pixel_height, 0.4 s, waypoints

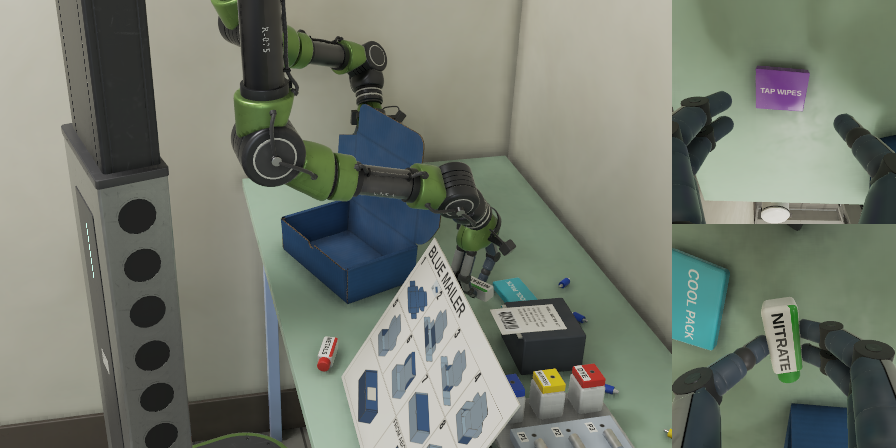R 258 977 1536, 2 100 2, -73 3 -68, 20, tips 0 -18 144, 12 18 146, -12 19 146. L 69 966 2020, -5 100 -4, 20 -3 -98, 86, tips 0 52 145, 12 -51 147, -12 -51 147. Base. Camera 1043, 0 48 87, 100 0 0

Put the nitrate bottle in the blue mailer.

R465278075499489500485t500525488i500477491m500481493 L365164077500500500501t500501500i500499500m500499500 B500500500
